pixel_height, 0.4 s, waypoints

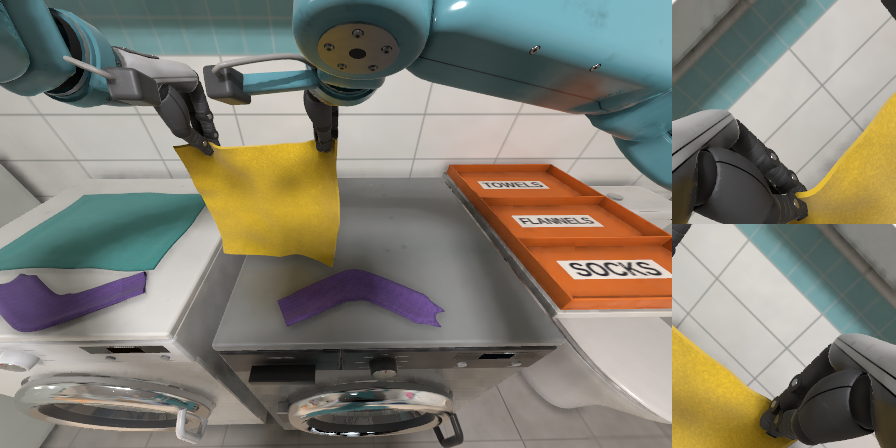R -16 121 327, -3 93 37, -9 -37 92, 0, tips 13 46 124, 21 44 124, 2 50 127. L -187 121 328, 4 93 38, -8 38 -92, 0, tips 15 -39 125, 22 -48 125, 3 -46 125. Base. Head 0 40. Camera 393, 0 65 76, 100 0 0

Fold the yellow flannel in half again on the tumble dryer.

R326142272500500500501t506533483i497481490m503484491 L209141272500500500500t504465482i496522488m503511494 B500497500 E500500
